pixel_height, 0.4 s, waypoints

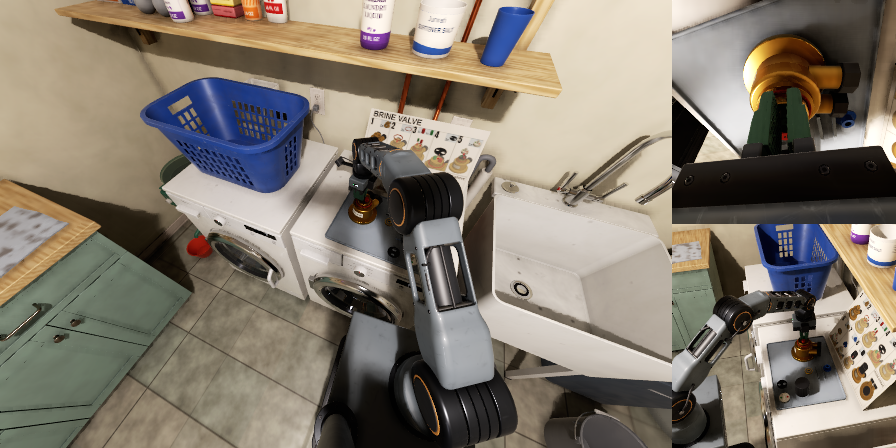R 88 597 563, 0 100 0, 50 0 86, 10. Base. Camera 698, 0 81 58, 100 0 0

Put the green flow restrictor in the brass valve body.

R359193101500500500515 B500500500
